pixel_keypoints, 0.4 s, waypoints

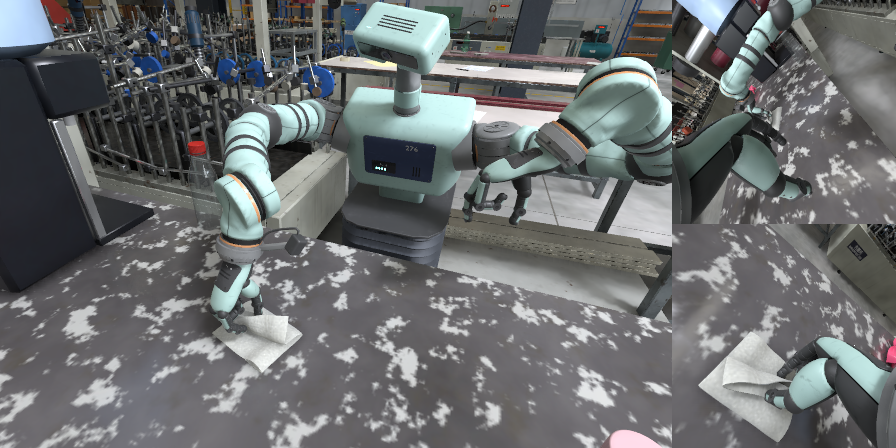R -136 149 549, 20 67 71, -64 64 -42, 10, tips 13 23 104, 13 55 105, 5 36 60. L 232 -11 525, -3 85 52, 100 5 -3, 36, tips 13 -6 105, 13 -72 105, 5 -37 62. Camera 452, 2 -85 -52

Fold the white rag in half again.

R378545465420608470400635458t500492500i500508500m500500502 L676371500670489500635486500t500500500i500500500m500500500
